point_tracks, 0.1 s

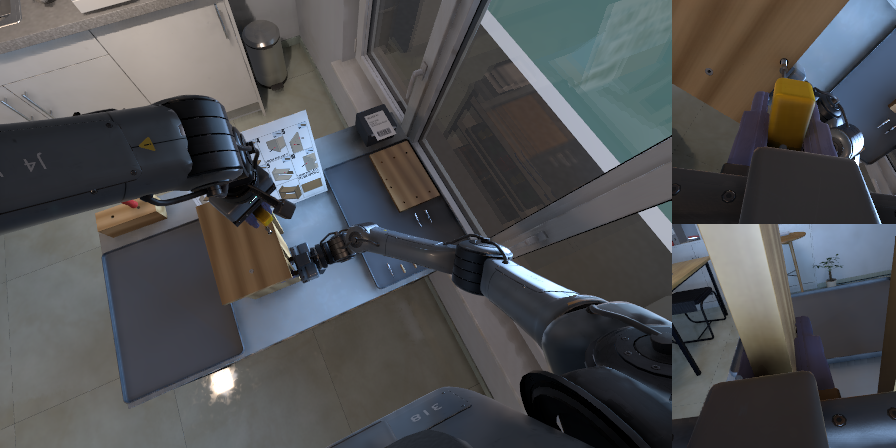R -174 140 770, -92 36 -12, -38 -87 31, 20. L -153 -19 569, -1 33 94, 64 -73 26, 26. Base. Camera 964, 0 -33 -94
0: (311.7, 258.6, 0.784)
1: (272.0, 282.6, 0.764)
2: (267.3, 268.6, 0.776)
10: (238.5, 186.1, 0.455)
11: (265.5, 205.2, 0.575)
12: (249.1, 221.8, 0.563)
base: (0.000, 0.000, 0.000)

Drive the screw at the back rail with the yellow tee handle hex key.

0: (311.7, 258.5, 0.784)
1: (271.0, 279.3, 0.766)
2: (268.6, 272.2, 0.772)
10: (240.1, 189.2, 0.462)
11: (262.2, 211.8, 0.578)
12: (255.1, 219.0, 0.573)
